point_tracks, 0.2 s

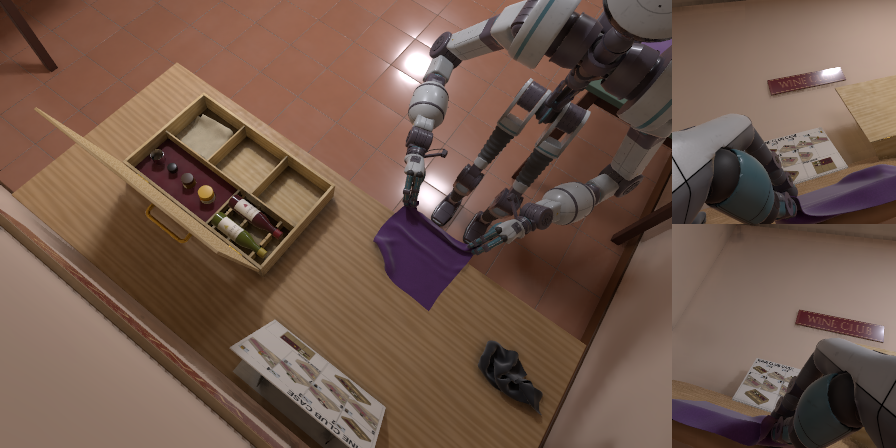R 262 -78 1516, -15 98 12, -27 8 -96, 0, tips 21 48 154, 30 63 155, 5 62 155. L 465 76 1465, -82 49 31, 29 -11 95, 0, tips 21 -49 154, 30 -63 155, 6 -62 155. Base. Camera 2197, 8 -40 -91
0: (416.4, 165.9, 1.501)
1: (410.8, 200.3, 1.525)
2: (410.2, 200.5, 1.506)
3: (0.021, 0.048, 0.154)
4: (0.030, 0.063, 0.155)
5: (0.005, 0.062, 0.155)
10: (507.2, 228.1, 1.428)
11: (473.6, 245.1, 1.474)
12: (473.7, 246.0, 1.455)
13: (0.021, -0.049, 0.154)
14: (0.030, -0.063, 0.155)
15: (0.006, -0.062, 0.155)
base: (0.000, 0.000, 0.000)

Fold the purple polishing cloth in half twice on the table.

0: (416.3, 165.8, 1.480)
1: (411.3, 200.3, 1.513)
2: (410.3, 200.9, 1.494)
3: (0.023, 0.065, 0.149)
4: (0.029, 0.052, 0.151)
5: (0.006, 0.057, 0.153)
10: (508.7, 228.7, 1.408)
11: (474.8, 245.3, 1.462)
12: (474.6, 246.6, 1.443)
13: (0.023, -0.066, 0.149)
14: (0.029, -0.052, 0.151)
15: (0.007, -0.058, 0.152)
